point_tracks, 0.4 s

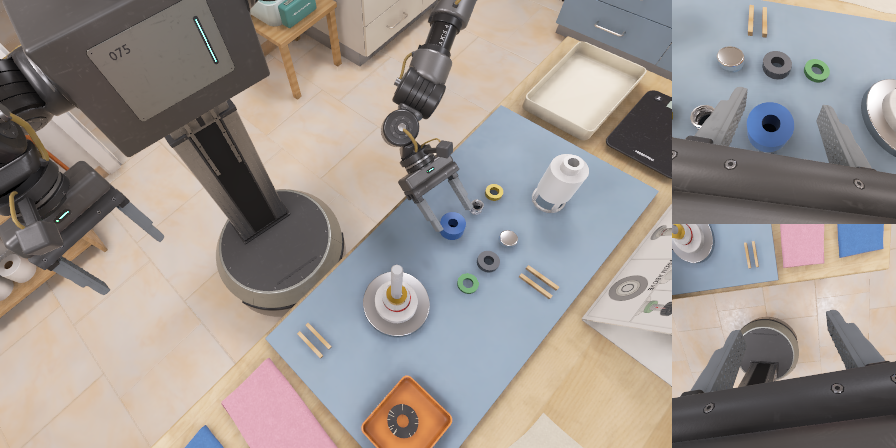R -269 44 511, 32 57 75, -64 72 -28, 80. L 241 -19 829, 54 83 12, -81 56 -16, 70. Base. Camera 840, -12 -45 -88
0: (43.9, 198.9, 0.420)
1: (155.1, 228.7, 0.525)
2: (94.0, 286.8, 0.497)
10: (421.0, 165.0, 0.815)
11: (434.2, 226.1, 0.821)
12: (467.5, 202.1, 0.836)
base: (0.000, 0.000, 0.000)

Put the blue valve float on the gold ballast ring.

0: (43.8, 199.4, 0.420)
1: (155.1, 229.0, 0.525)
2: (94.0, 287.1, 0.497)
10: (424.2, 169.7, 0.834)
11: (436.1, 230.1, 0.840)
12: (470.8, 204.9, 0.856)
